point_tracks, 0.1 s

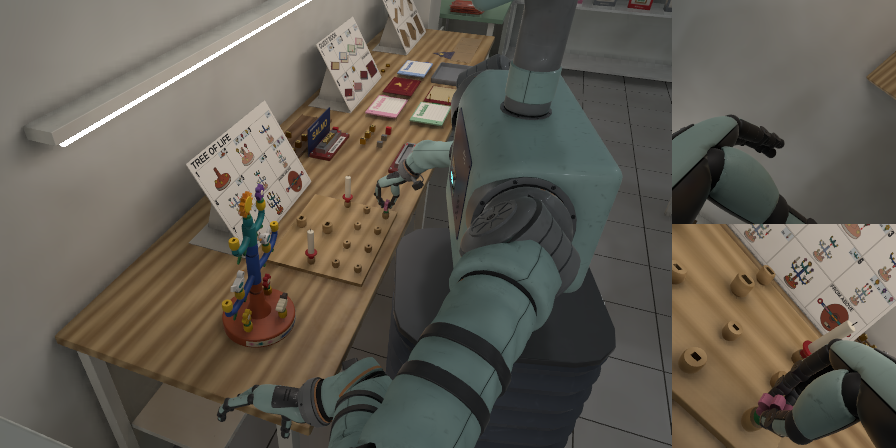R 146 -57 1517, 0 80 60, -94 -21 28, 7, tips 13 29 104, 17 49 106, 3 49 105. L -122 301 798, -42 70 58, 90 40 17, 81, tips 13 10 103, 18 -89 104, 3 -90 105. Base. Camera 925, 0 -80 -60
0: (388.0, 167.4, 1.445)
1: (390.0, 204.3, 1.513)
2: (380.9, 202.4, 1.521)
3: (0.013, 0.029, 0.104)
4: (0.017, 0.049, 0.106)
5: (0.003, 0.049, 0.105)
10: (283.7, 379.3, 0.729)
11: (285.2, 431.9, 0.807)
12: (224.0, 409.6, 0.789)
13: (0.013, 0.010, 0.103)
14: (0.018, -0.089, 0.104)
15: (0.003, -0.090, 0.105)
base: (0.000, 0.000, 0.000)

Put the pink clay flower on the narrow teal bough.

0: (388.3, 164.1, 1.439)
1: (389.0, 201.1, 1.508)
2: (382.4, 199.7, 1.514)
3: (0.014, 0.043, 0.100)
4: (0.017, 0.039, 0.102)
5: (0.003, 0.045, 0.103)
10: (283.8, 379.3, 0.729)
11: (285.3, 431.9, 0.806)
12: (224.1, 409.6, 0.789)
